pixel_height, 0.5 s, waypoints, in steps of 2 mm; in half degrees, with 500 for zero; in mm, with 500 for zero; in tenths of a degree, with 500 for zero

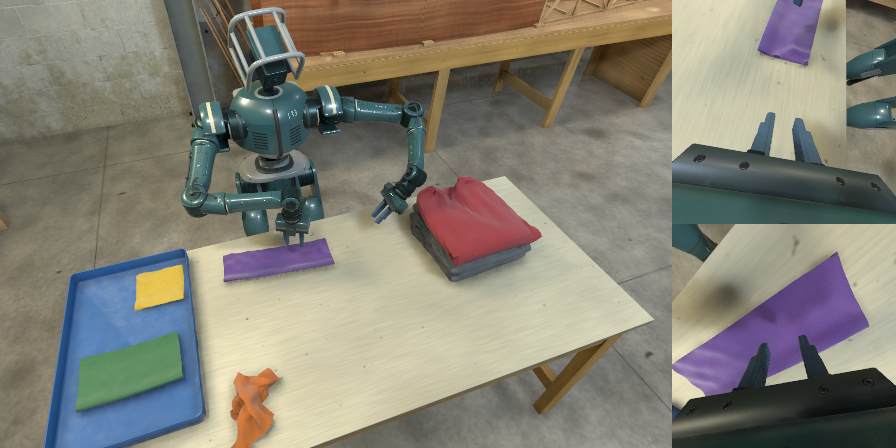R -147 1060 988, -1 100 1, 99 1 -11, 41. L 152 1032 1087, -61 77 -19, -30 0 95, 26. Base. Camera 1938, 0 70 71, 100 0 0

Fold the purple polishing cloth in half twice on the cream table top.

R322242426500455502500 L376216453 B500500500
